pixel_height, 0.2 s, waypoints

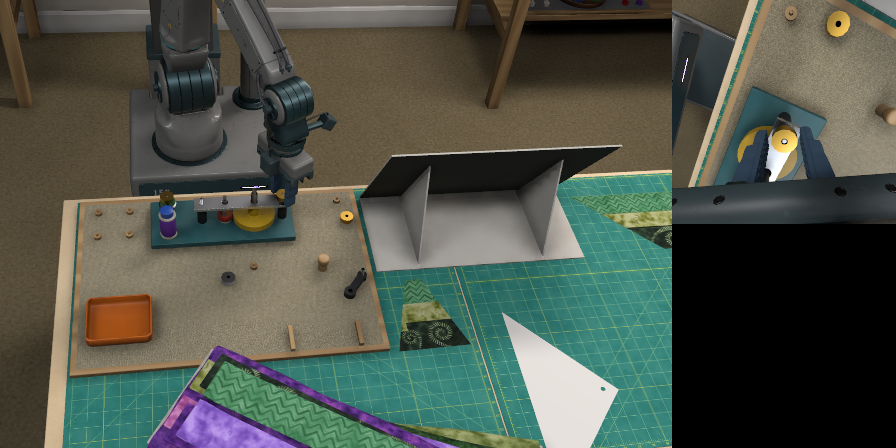R 1 1132 1087, 0 100 0, 62 0 -78, 32. Base. Camera 1223, 7 74 67, 100 -9 0

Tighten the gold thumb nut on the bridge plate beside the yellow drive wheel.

R282192090500442500500 B500500500
